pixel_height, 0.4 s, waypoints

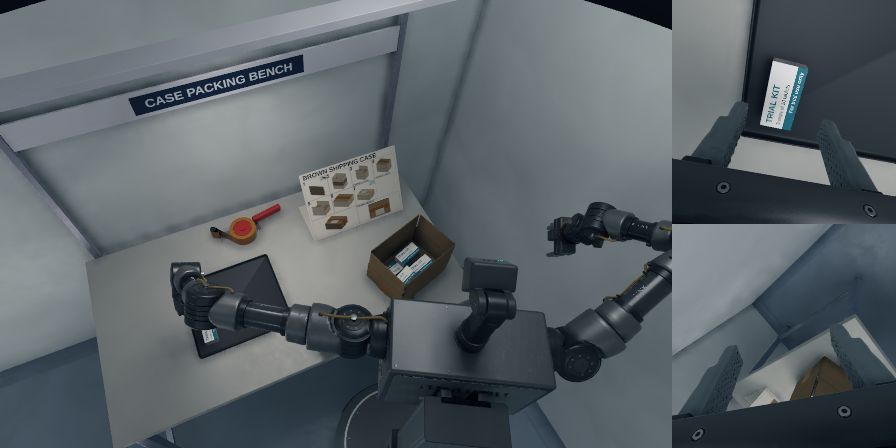R 729 1277 788, 4 93 37, -9 38 -92, 80. L -450 1507 624, 0 100 0, 92 0 39, 64. Base. Camera 1649, 1 83 55, 100 -2 0

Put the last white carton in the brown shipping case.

R550240372 L207326039500500500500 B500500500
